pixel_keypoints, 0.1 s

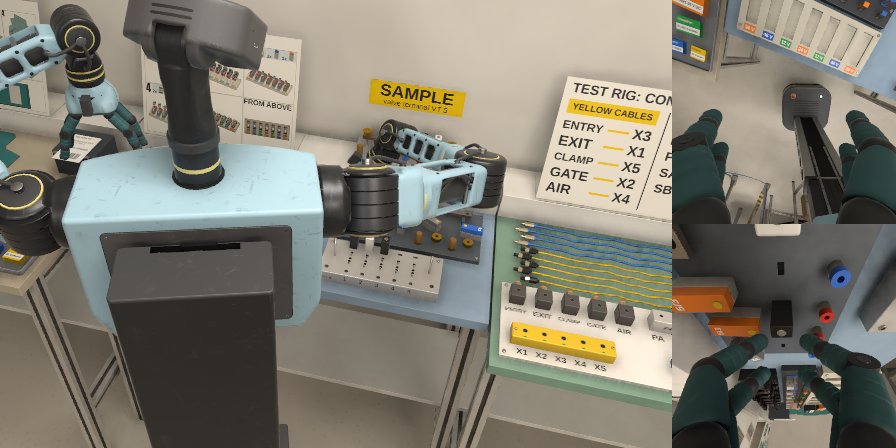R 23 -67 1489, -52 56 64, -23 63 -74, 28, tips 19 -22 131, 19 22 131, -19 22 131, -19 -22 131. L -426 -143 1127, -4 75 66, 99 -4 11, 112, tips 19 66 131, 19 -66 131, -19 -66 131, -19 66 131. Base. Camera 992, 4 -75 -66

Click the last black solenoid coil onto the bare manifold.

R536417504i500500500m500500500r500500500 L254295500 B500500500
